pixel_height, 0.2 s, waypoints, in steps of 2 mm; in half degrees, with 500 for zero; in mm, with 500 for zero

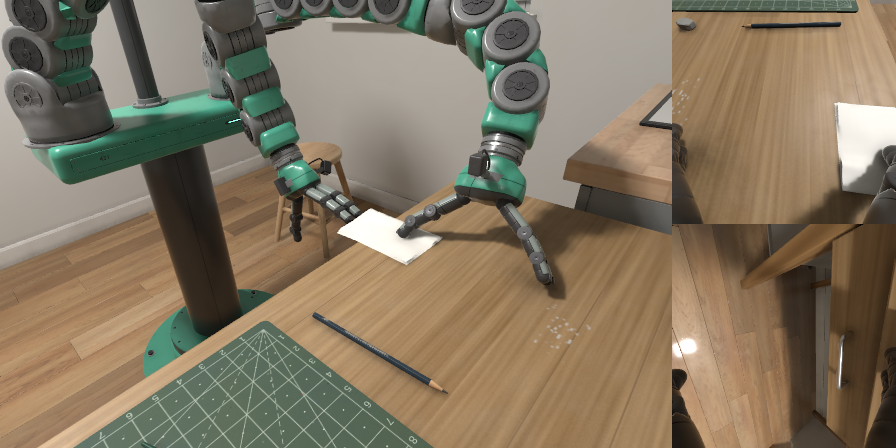R -44 406 656, 40 82 -40, 57 -57 -59, 126, tips 0 -102 125, 12 102 129, -12 102 129. L 156 334 452, -39 77 -51, -75 7 66, 126, tips 0 103 125, 12 -102 129, -12 -102 129. Camera 1099, -3 51 86, 100 6 0

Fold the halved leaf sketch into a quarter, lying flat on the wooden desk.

R330246335490500493500t500500500i500501500 L462262381498500498500t500498501i500500500m500500500
